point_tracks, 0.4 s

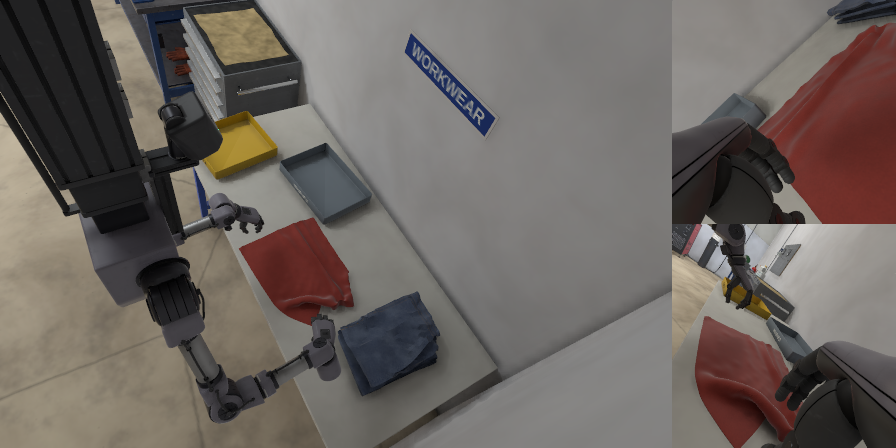R -75 384 1501, -18 25 95, -1 -97 25, 42, tips 15 18 125, 23 75 125, 5 75 126, -13 75 122, -34 76 109. L -357 28 1774, -10 56 83, -95 19 -24, 27, tips 15 -26 124, 22 -68 125, 5 -68 125, -13 -68 122, -33 -69 109. Base. Camera 2415, 16 -56 -81
0: (318.9, 329.9, 1.387)
1: (314.2, 339.0, 1.493)
2: (314.3, 321.2, 1.509)
3: (0.015, 0.018, 0.125)
4: (0.023, 0.075, 0.125)
5: (0.005, 0.075, 0.126)
6: (-0.013, 0.075, 0.122)
7: (-0.034, 0.076, 0.109)
10: (249.0, 213.3, 1.675)
11: (245.4, 230.6, 1.769)
12: (256.4, 228.5, 1.780)
13: (0.015, -0.026, 0.124)
14: (0.022, -0.068, 0.125)
15: (0.005, -0.068, 0.125)
16: (-0.013, -0.068, 0.122)
17: (-0.033, -0.069, 0.109)
base: (0.000, 0.000, 0.000)

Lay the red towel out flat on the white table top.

0: (319.2, 329.2, 1.388)
1: (314.5, 338.2, 1.495)
2: (314.7, 320.5, 1.510)
6: (-0.014, 0.075, 0.121)
10: (249.4, 212.6, 1.676)
11: (245.7, 229.9, 1.769)
12: (256.8, 227.8, 1.781)
15: (0.005, -0.067, 0.125)
16: (-0.013, -0.067, 0.122)
17: (-0.032, -0.069, 0.109)
base: (-0.008, -0.006, 0.000)
